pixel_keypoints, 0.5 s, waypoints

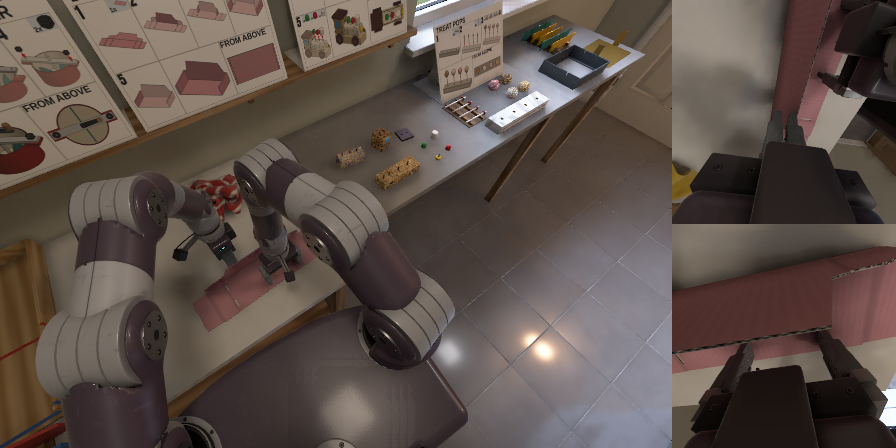R -159 139 923, 0 54 84, 77 -54 34, 94. L -295 97 845, 8 61 79, 64 58 -51, 9. Base. Camera 867, 0 -54 -84

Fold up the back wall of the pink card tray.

R441542507 L376513498400565481388539512 B500500500
